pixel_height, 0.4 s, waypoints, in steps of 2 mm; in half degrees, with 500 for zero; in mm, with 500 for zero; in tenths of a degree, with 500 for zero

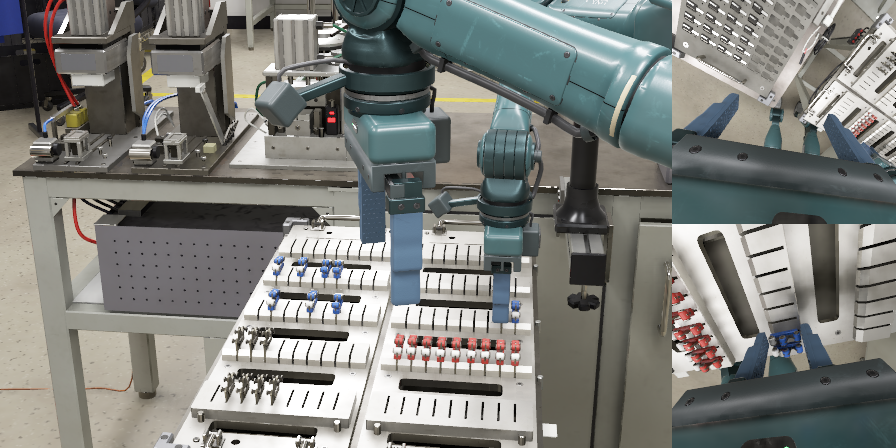R 204 599 1219, 0 100 0, 16 0 99, 42. L 33 314 730, 0 100 0, -16 0 99, 110. Base. Camera 1432, -1 37 93, 100 2 0

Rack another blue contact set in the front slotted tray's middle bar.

R499303418500498500508 L387255559 B500500500
